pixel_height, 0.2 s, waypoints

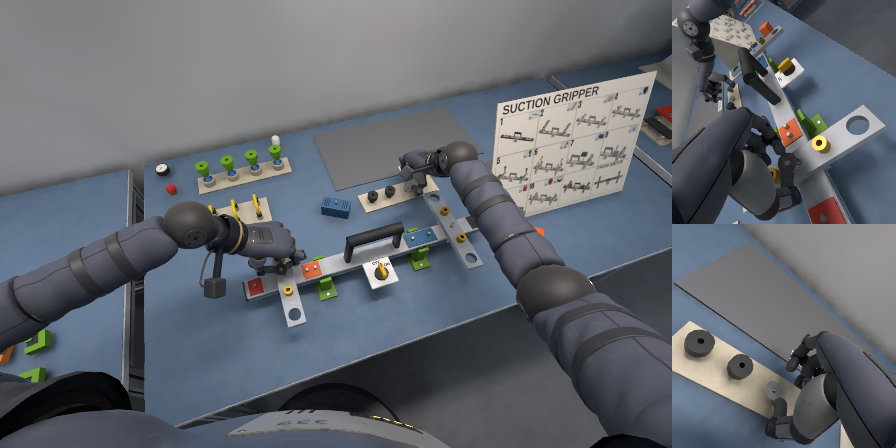R 196 655 555, -1 100 3, -32 -3 95, 21, tips 16 22 106, 17 72 107, 6 43 75, -10 40 67, -21 39 60. L -110 594 279, 3 100 1, -96 4 -29, 9, tips 18 -28 106, 18 -61 108, 6 -44 67, -10 -41 60, -21 -40 54. Base. Head 6 57. Camera 689, 0 84 55, 100 0 0

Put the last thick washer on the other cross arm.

R408183032500500500499t500500500i499500500m500501500r500499500l500500500 L281267095500500500497t500498499i500503499m500500500r500500500l501500500 E500500
